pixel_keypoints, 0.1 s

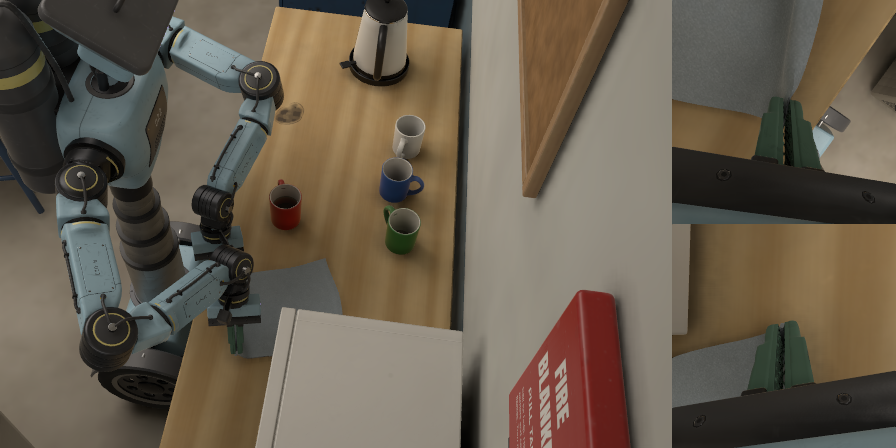R -219 271 1603, -1 90 43, -99 5 -13, 4. L -268 119 1705, -1 79 62, -97 15 -20, 4. Camera 2393, 5 -56 -82

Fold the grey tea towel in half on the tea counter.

R405599485411670485403670486 L387502485388562487395561486
